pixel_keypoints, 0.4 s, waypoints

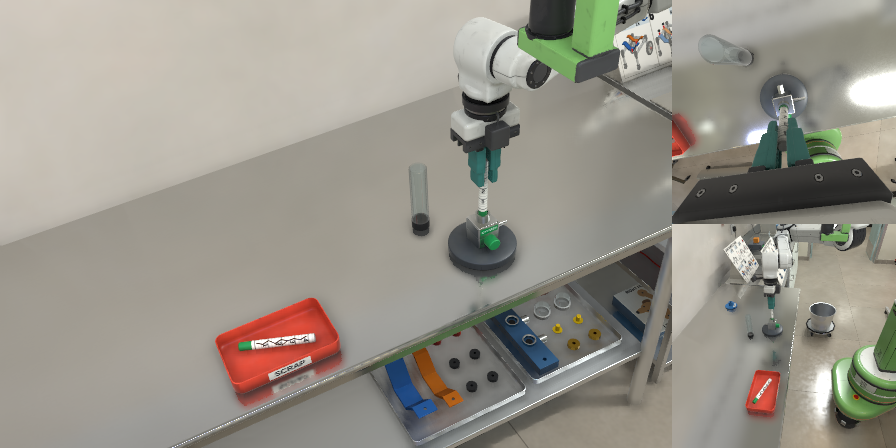R 242 -81 1118, 12 75 65, 92 -33 20, 14. Base. Camera 856, -12 -75 -65

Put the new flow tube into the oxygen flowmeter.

R647331501633432499660417502 B500500500
